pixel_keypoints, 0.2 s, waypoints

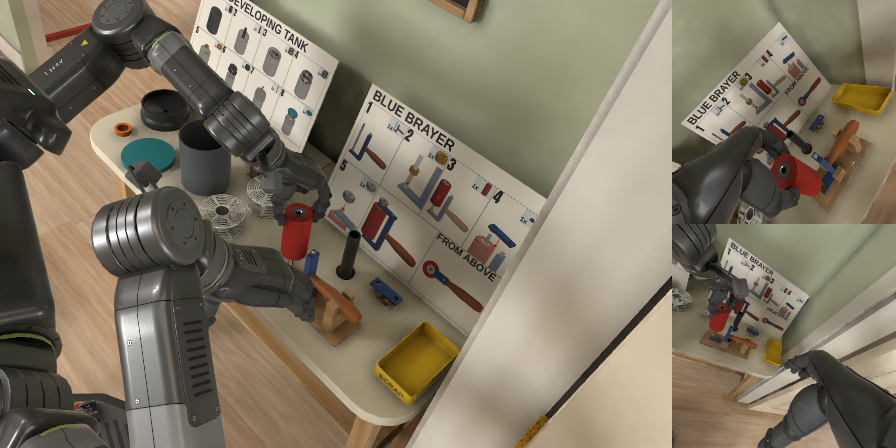R -102 104 687, -15 68 72, 88 -25 41, 96, tips 15 -12 123, 21 106 124, 4 106 125, -13 107 122, -28 104 102. L -64 -14 983, -13 69 71, -91 19 -36, 40, tips 15 -19 124, 24 -74 125, 6 -73 125, -10 -42 56, -22 -42 51. Base. Camera 887, 15 -68 -72

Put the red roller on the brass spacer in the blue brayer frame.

R418531499t500500500i500500500m500500500r500500500 L466429526447510527472502521t502478495i499512497m500511497r500500500l500500500
